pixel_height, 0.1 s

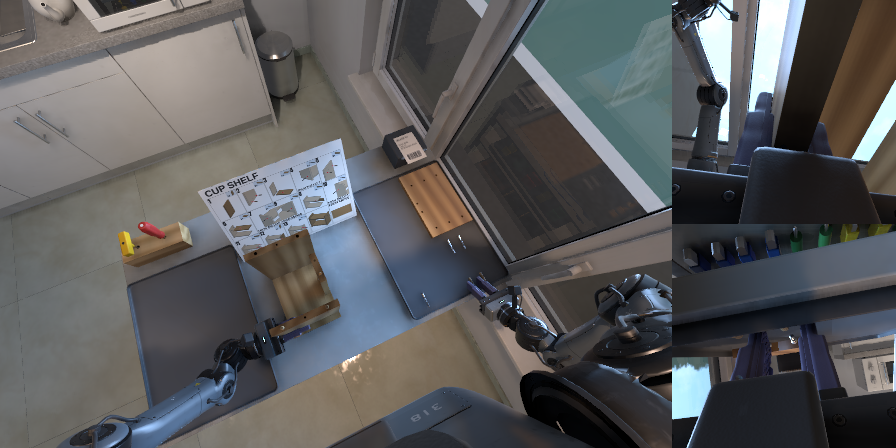R 449 943 121, -31 64 70, -92 0 -40, 26. L -90 840 3, 91 -2 41, -41 0 91, 20. Base. Camera 967, 0 94 33, 100 0 0

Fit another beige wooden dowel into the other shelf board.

R474283023 L303322127499501501480 B500500500
